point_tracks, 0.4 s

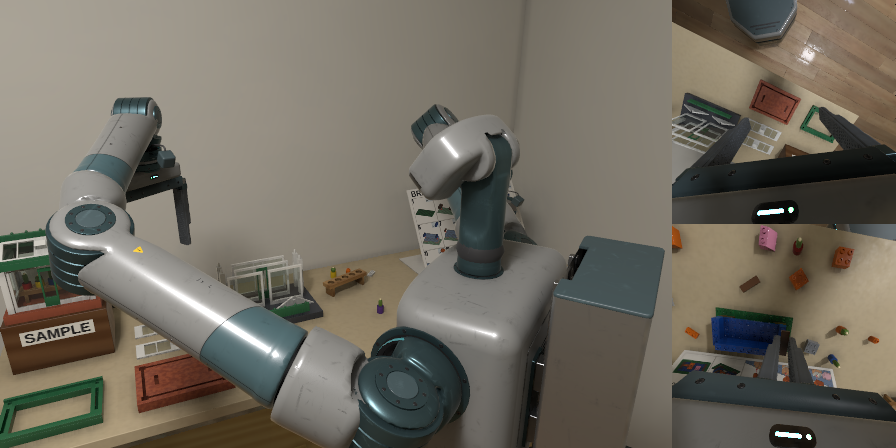R 474 94 1592, 3 94 35, -92 16 -35, 15. L -352 51 1021, 2 94 35, -55 30 -78, 128. Base. Camera 1561, -2 -94 -35
0: (492.4, 216.7, 1.550)
1: (493.9, 252.5, 1.598)
2: (484.7, 254.5, 1.586)
10: (147.4, 190.5, 0.980)
11: (123.9, 262.4, 0.964)
12: (185.7, 236.7, 1.079)
base: (0.000, 0.000, 0.000)

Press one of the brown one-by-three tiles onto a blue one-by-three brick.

0: (492.0, 219.0, 1.556)
1: (491.6, 254.9, 1.602)
2: (486.2, 256.1, 1.594)
10: (147.3, 190.6, 0.979)
11: (123.7, 262.5, 0.964)
12: (185.6, 236.8, 1.078)
